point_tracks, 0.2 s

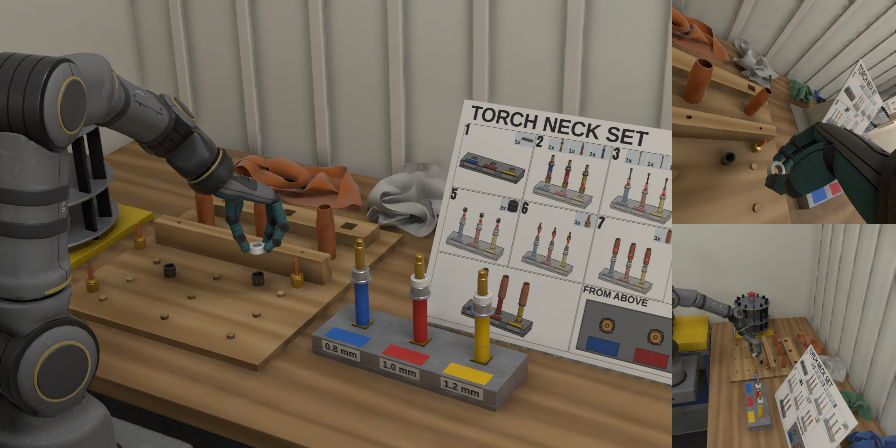R -107 25 1508, 4 89 44, 97 -15 20, 16, tips 12 24 105, 18 52 106, 3 52 105. Base. Camera 792, -5 -89 -45
0: (248.8, 159.5, 1.454)
1: (242.9, 243.5, 1.504)
2: (268.8, 239.5, 1.511)
3: (0.012, 0.024, 0.105)
4: (0.018, 0.052, 0.106)
5: (0.003, 0.052, 0.105)
base: (0.000, 0.000, 0.000)

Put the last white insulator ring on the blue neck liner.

0: (288.1, 140.8, 1.400)
1: (286.1, 227.9, 1.451)
2: (301.9, 225.5, 1.455)
3: (0.014, 0.034, 0.103)
4: (0.017, 0.047, 0.105)
5: (0.003, 0.050, 0.105)
